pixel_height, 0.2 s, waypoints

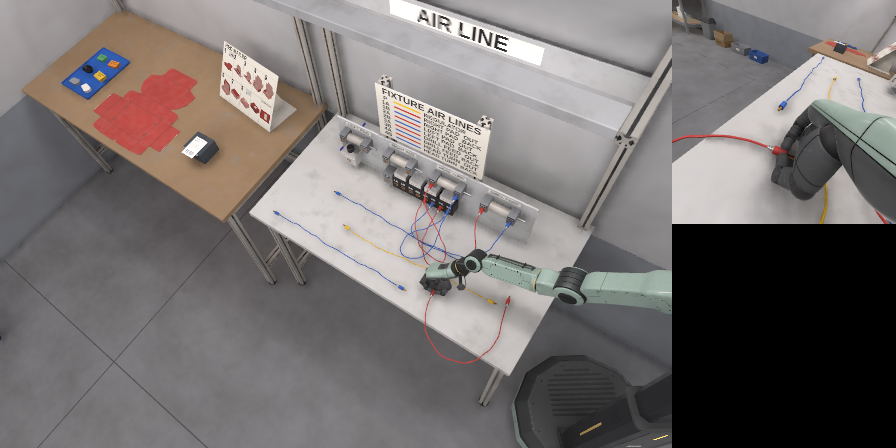R 99 1922 774, -16 94 -30, -88 0 48, 0, tips 23 40 129, 25 65 131, 8 54 76, -13 52 67. Base. Camera 1925, -13 86 50, 99 15 0

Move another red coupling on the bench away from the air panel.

R432291000t500500500i500501500m500500500r500500501 B500500500
